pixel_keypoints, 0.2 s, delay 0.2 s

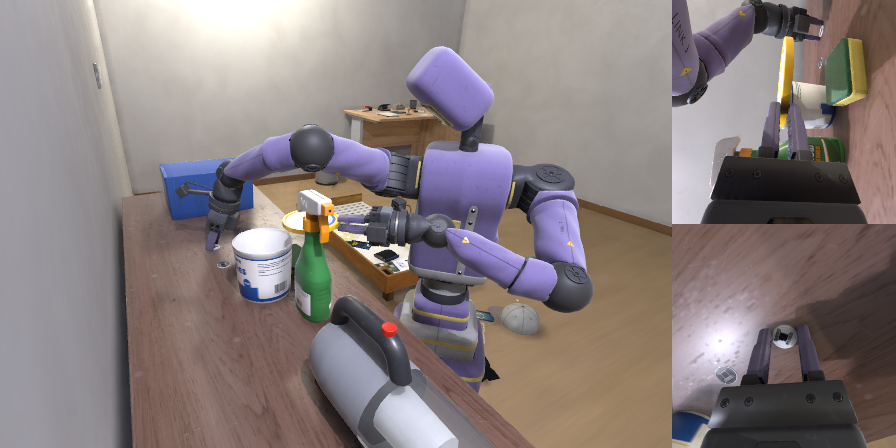R -291 43 876, -36 85 37, 0 -40 92, 27. L 16 -2 729, -96 -8 26, 2 92 38, 8. Camera 413, 3 -92 -40

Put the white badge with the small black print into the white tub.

R388437479375513481379503475 L568505500507504498507490502
